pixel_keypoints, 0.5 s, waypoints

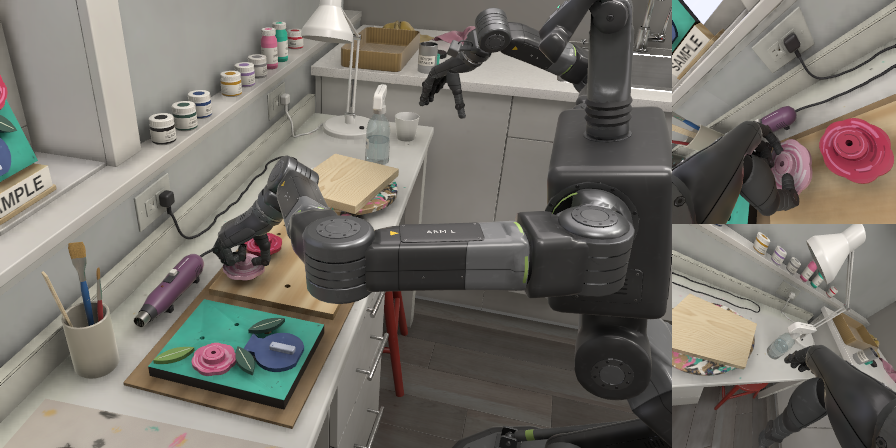R 253 -278 1517, -1 87 49, -66 -37 65, 96, tips 15 -12 123, 21 106 124, 4 106 125, -13 107 122, -28 104 102. L -179 83 1235, 0 87 50, 100 3 -5, 16, tips 17 -24 107, 18 -68 108, 6 -43 68, -10 -40 61, -21 -40 55. Base. Camera 1500, 1 -87 -50

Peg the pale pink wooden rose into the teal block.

R609249500 L387471433399560435387557438t501491497i501510496m500499495r500499497l500499497 B500500500
